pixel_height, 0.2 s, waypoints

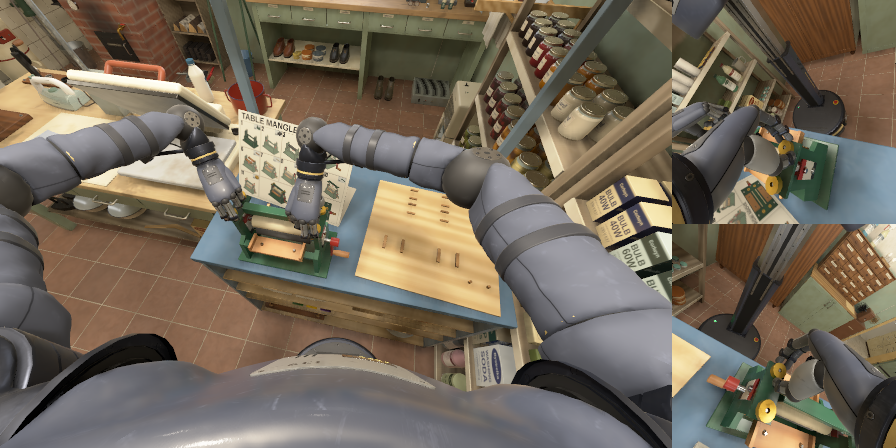R -54 525 312, 1 100 1, -24 1 -97, 19, tips 14 28 124, 24 63 125, 6 61 124, -10 40 66, -21 39 59. L -281 525 360, 1 100 1, -52 0 86, 17, tips 16 -32 124, 24 -61 125, 6 -67 125, -10 -40 64, -22 -39 58. Base. Camera 746, 0 85 52, 100 0 0

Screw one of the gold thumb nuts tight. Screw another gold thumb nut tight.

R314226221500599501484t503518495i498490497m500494497r500500496l501501496 L229210223500598501485t499486496i499506498m500506498r500500496l501499497 B500500500
